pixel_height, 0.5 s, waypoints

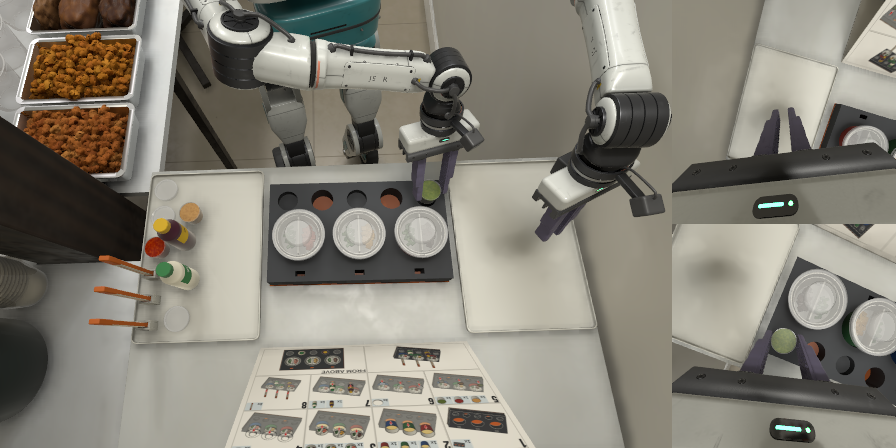R 181 716 295, 9 94 -33, -96 0 -28, 45. L 366 640 185, 11 97 -23, -90 0 -44, 16. Camera 807, -2 96 30, 100 2 0

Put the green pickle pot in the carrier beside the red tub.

R429190083500500500497 L549228167
